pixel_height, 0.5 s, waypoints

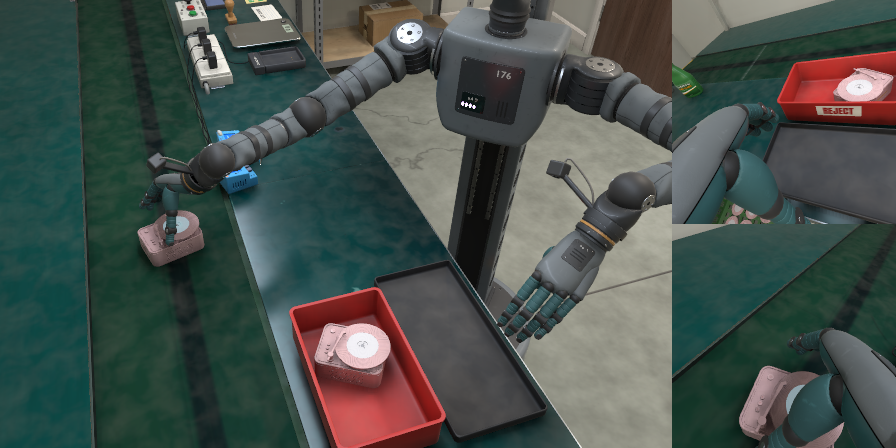R -351 803 919, -38 88 -28, -55 3 83, 96, tips 15 -18 121, 22 114 121, 4 116 124, -15 130 111, -36 120 89. L 292 719 642, -31 95 11, 59 10 80, 96, tips 10 11 123, 21 -116 118, 4 -115 124, -14 -116 119, -28 -114 95. Camera 867, 0 66 75, 100 0 0

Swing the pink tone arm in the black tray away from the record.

R159234031t500500500i500503498m500500501r500500500l500500500 L522299148t500500500i500501500m499500500r499500500l500500500
